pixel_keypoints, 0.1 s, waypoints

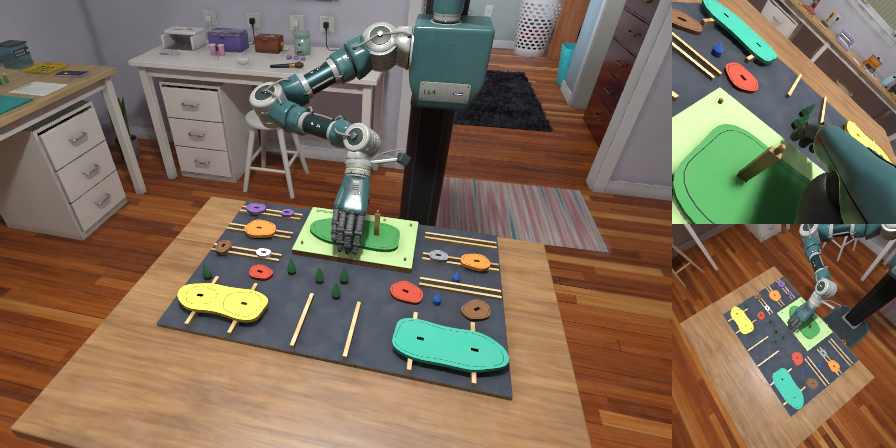R 51 25 1015, -3 84 55, -19 53 -82, 96, tips 15 -26 115, 22 120 115, 4 120 116, -13 121 113, -28 117 92. Camera 667, 0 -80 -60

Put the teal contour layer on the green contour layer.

R523433482525482483516521482t501520508i499488506m500494502r500498502l500498502
